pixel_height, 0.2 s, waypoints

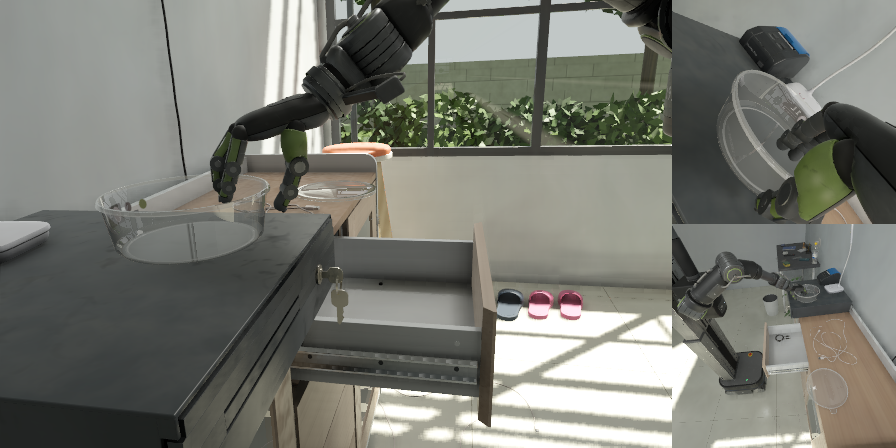R -99 127 553, -24 97 -7, -95 -25 -20, 46, tips 16 18 114, 25 81 114, 6 81 114, -11 82 112, -28 91 94. Camera 409, -1 29 96, 100 4 0

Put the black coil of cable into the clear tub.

R253193282500500500499t500500500i500500500m500500500r500500500l500495502
